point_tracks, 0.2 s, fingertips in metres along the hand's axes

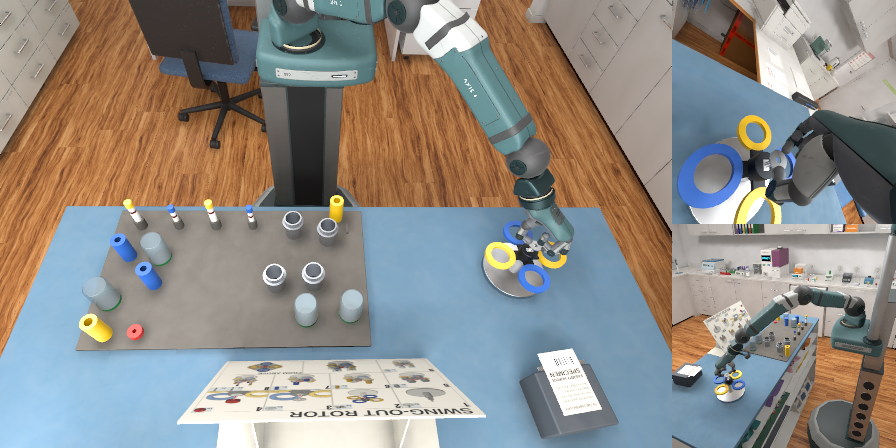R 441 56 880, -9 63 77, 79 51 -33, 13, tips 16 24 107, 18 60 108, 6 45 64. Base. Camera 862, 4 -56 -83
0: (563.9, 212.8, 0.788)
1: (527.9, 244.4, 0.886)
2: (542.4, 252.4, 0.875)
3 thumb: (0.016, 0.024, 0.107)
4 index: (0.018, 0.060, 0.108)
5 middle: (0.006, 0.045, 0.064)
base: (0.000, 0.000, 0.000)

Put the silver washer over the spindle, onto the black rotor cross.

0: (562.5, 213.9, 0.792)
1: (529.6, 246.9, 0.887)
2: (538.2, 251.8, 0.880)
3 thumb: (0.016, 0.027, 0.106)
4 index: (0.019, 0.055, 0.106)
